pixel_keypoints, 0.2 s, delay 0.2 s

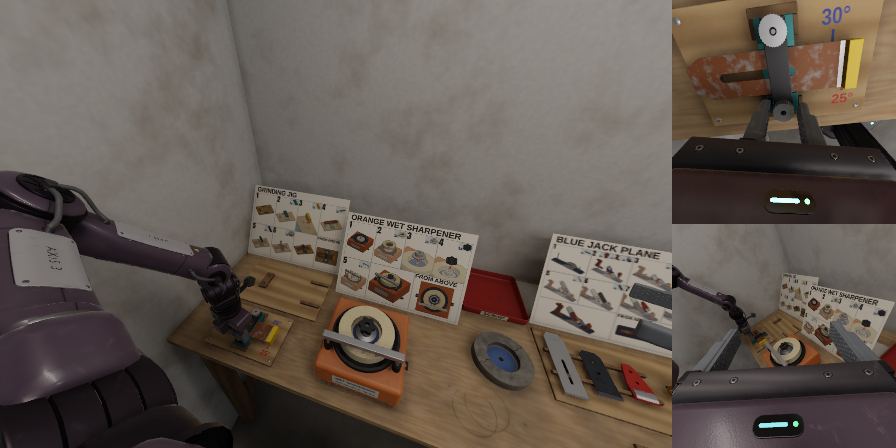R 378 105 291, -67 -27 70, 74 -17 65, 110. L -283 326 710, 1 81 58, 87 29 -41, 33. Base. Camera 723, 0 -81 -58

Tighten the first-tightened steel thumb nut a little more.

R923735501815665501805600501 L393626502413660526395667478 B500500500
